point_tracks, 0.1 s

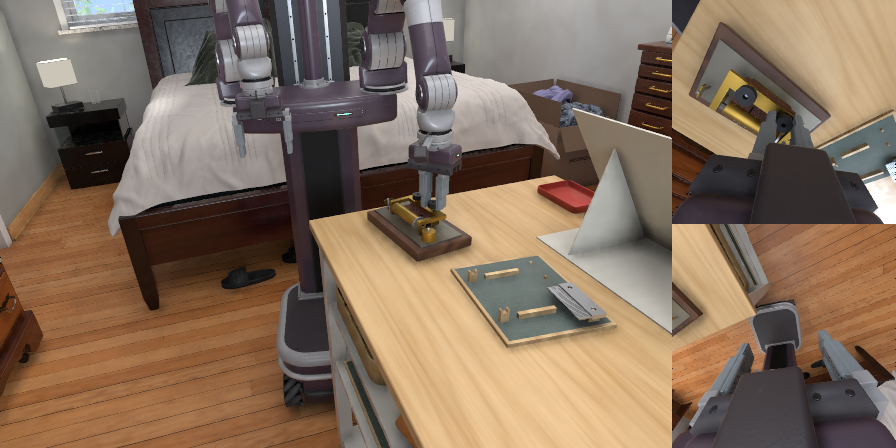R -156 -168 1067, 7 89 45, -100 8 0, 94. L 203 -47 995, 7 89 45, 79 23 -57, 24. Base. Camera 505, -7 -89 -45
0: (257.4, 93.5, 1.012)
1: (290.7, 145.7, 1.067)
2: (239.8, 150.0, 1.066)
10: (433.9, 145.1, 0.941)
11: (442.1, 202.7, 0.983)
12: (423.1, 198.4, 1.008)
base: (0.000, 0.000, 0.000)

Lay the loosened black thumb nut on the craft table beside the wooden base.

10: (433.2, 144.6, 0.941)
11: (440.1, 200.2, 0.991)
12: (424.4, 200.0, 0.998)
